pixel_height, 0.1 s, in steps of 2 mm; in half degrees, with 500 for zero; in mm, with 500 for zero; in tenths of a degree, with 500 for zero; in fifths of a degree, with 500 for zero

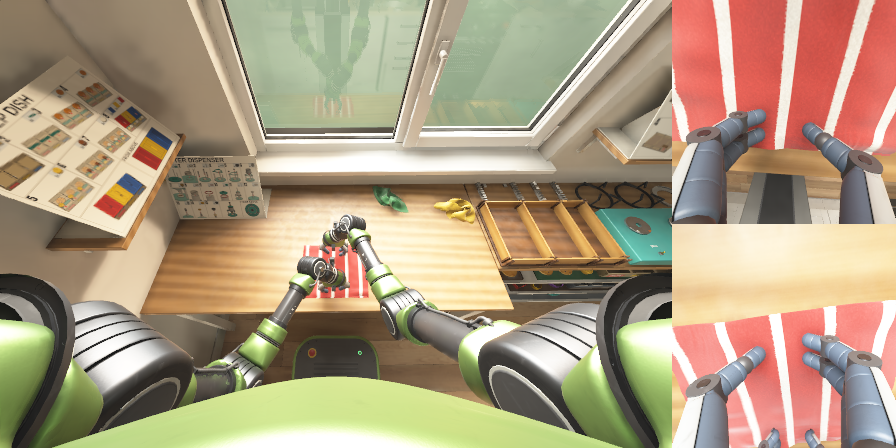R -7 911 422, 2 100 0, 100 -2 -1, 40, tips 0 -29 146, 12 28 146, -12 28 146. L -9 910 260, -2 100 0, 100 2 0, 40, tips 0 29 145, 12 -28 147, -12 -28 146. Base. Head 0 58. Camera 1708, 0 85 53, 100 0 0

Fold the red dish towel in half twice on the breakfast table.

R333251398500500500498t500502500i500498500m500498500 L333287399500500500498t500498500i500502500m500502500 B500500500
